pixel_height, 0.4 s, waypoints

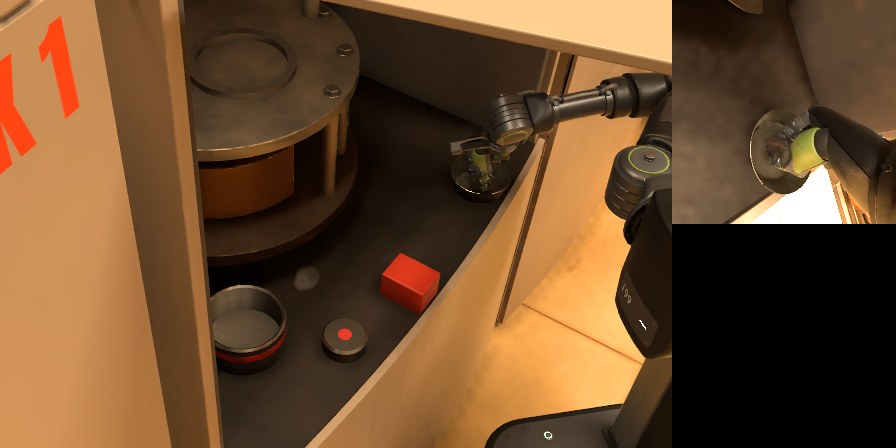R 316 1119 1222, 11 98 -16, -10 17 98, 21, tips 16 32 114, 25 73 114, 5 64 115, -12 48 55, -26 46 51. Camera 1144, 3 72 70, 100 -4 0

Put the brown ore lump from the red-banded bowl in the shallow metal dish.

R479178023500500500506t501497500i500504500m500503500r500499500l500500500
